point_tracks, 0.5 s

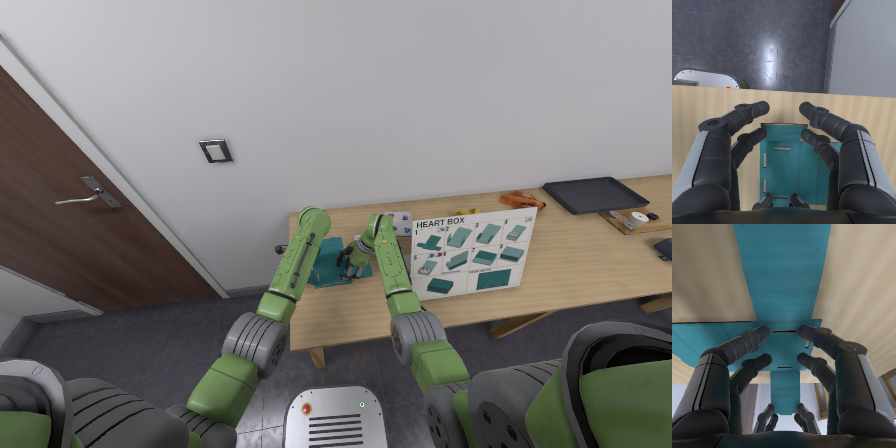R 31 173 839, -41 65 64, 17 74 -64, 30, tips 19 -23 147, 18 23 147, -18 23 146, -18 -23 146. L -133 161 782, -29 66 69, -17 -75 64, 32, tips 18 24 147, 18 -24 146, -18 -29 148, -18 29 148. Base. Head -3 49. Camera 775, 0 -65 -76
0: (358.6, 251.0, 0.762)
1: (342.1, 263.5, 0.855)
2: (344.7, 275.1, 0.823)
3: (0.019, -0.023, 0.147)
4: (0.018, 0.023, 0.147)
5: (-0.018, 0.023, 0.146)
6: (-0.018, -0.023, 0.146)
10: (303.6, 249.3, 0.699)
11: (296.6, 262.7, 0.799)
12: (297.5, 275.9, 0.765)
13: (0.018, 0.024, 0.147)
14: (0.018, -0.024, 0.146)
15: (-0.018, -0.029, 0.148)
16: (-0.018, 0.029, 0.148)
base: (0.000, 0.000, 0.000)
head: (-0.059, 0.859)

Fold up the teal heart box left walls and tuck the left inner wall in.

0: (358.6, 252.3, 0.767)
1: (342.0, 264.4, 0.860)
2: (344.7, 276.5, 0.827)
3: (0.019, -0.024, 0.148)
4: (0.018, 0.024, 0.147)
10: (295.9, 256.7, 0.724)
11: (290.1, 268.9, 0.824)
12: (290.8, 282.0, 0.790)
14: (0.018, -0.024, 0.147)
15: (-0.018, -0.010, 0.142)
16: (-0.018, 0.010, 0.142)
